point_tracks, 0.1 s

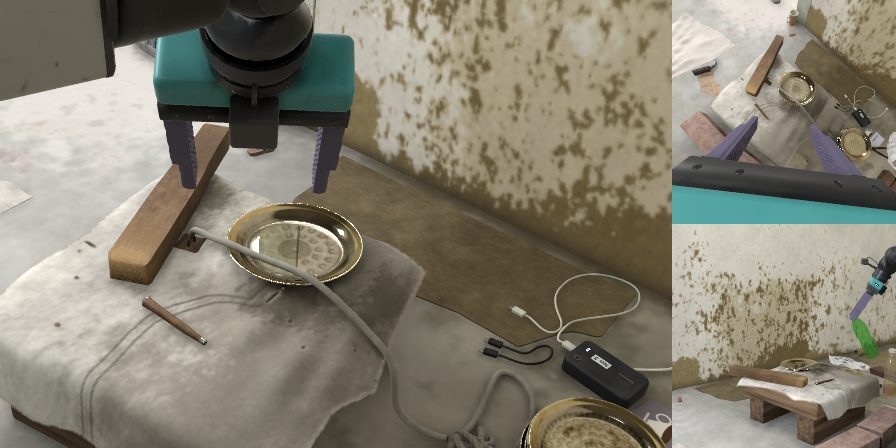R -67 -43 692, -9 40 91, 100 3 9, 96. Camera 800, 8 -81 -58
0: (254.7, 93.7, 0.583)
1: (183.2, 168.7, 0.687)
2: (323.9, 174.1, 0.697)

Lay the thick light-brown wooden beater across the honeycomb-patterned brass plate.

0: (222.4, 112.3, 0.629)
1: (165.1, 174.0, 0.738)
2: (296.3, 182.4, 0.743)
